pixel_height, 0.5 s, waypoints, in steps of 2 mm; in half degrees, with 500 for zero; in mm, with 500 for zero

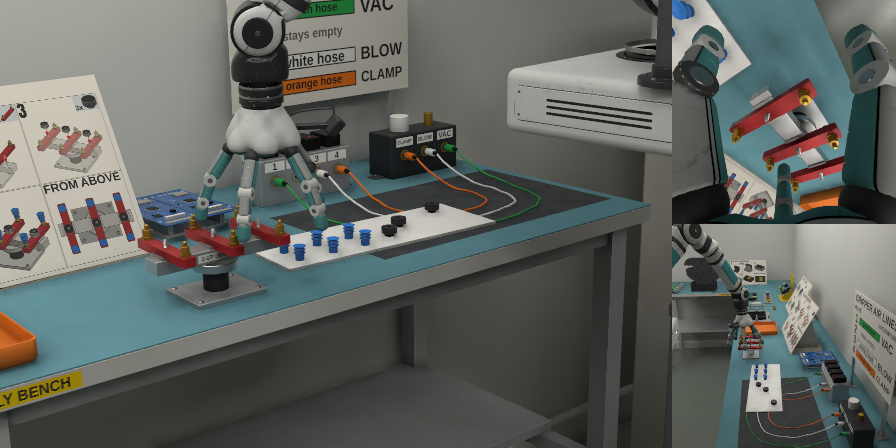R -108 407 1491, -1 100 6, -78 3 -62, 158, tips 0 -90 147, 86 -28 146, 52 73 147, -52 72 147, -86 -28 146. Camera 1399, -1 28 96, 100 3 0

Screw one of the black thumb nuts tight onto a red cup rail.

R290198498499483499478t500517500i486505500m492489500r508489500l515505500
